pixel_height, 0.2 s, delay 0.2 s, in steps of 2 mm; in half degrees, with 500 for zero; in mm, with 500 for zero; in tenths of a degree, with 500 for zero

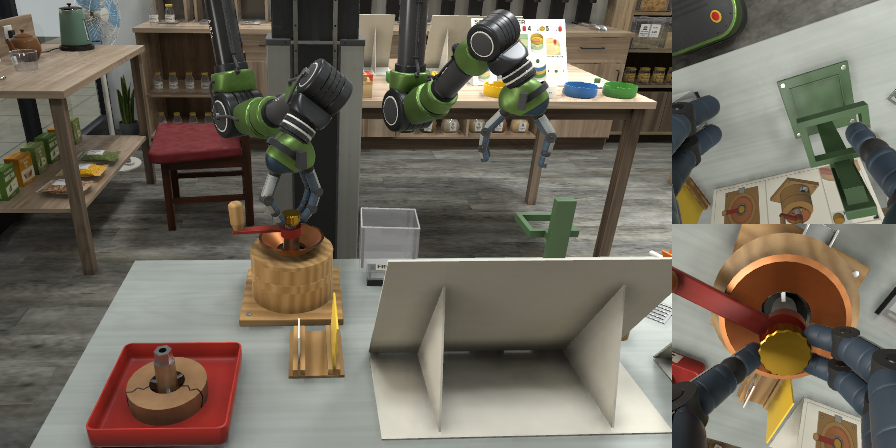R -75 434 955, 0 100 0, 83 0 55, 26, tips 0 -22 145, 12 23 147, -12 20 146. L 356 357 1077, -1 100 0, 94 1 -35, 92, tips 0 55 146, 12 -54 147, -12 -54 147. Base. Camera 1356, 1 43 90, 100 -1 0

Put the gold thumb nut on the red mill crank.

R290213461500500500498t500499500i500501500m500501500 L513155500500500500501t500500500i500500500m500500500 B500500500
